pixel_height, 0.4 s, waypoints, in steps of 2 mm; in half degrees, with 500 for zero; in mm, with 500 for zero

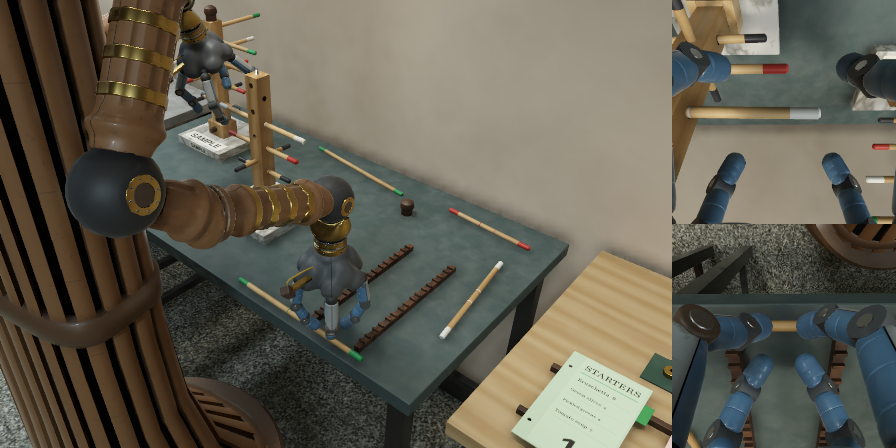R -7 843 895, 0 100 0, -5 0 100, 36, tips 0 -28 179, 28 0 179, 0 28 179, -28 0 179. L -268 609 1423, 24 94 24, -97 25 -1, 119, tips 0 69 179, 70 0 179, 0 -70 179, -69 0 179. Camera 1657, 0 56 83, 100 -1 0

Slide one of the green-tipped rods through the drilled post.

R329320407500500500501i501500500m500500500r499500500 L175101524501542493501t500500500i499500500m500500500r500500500
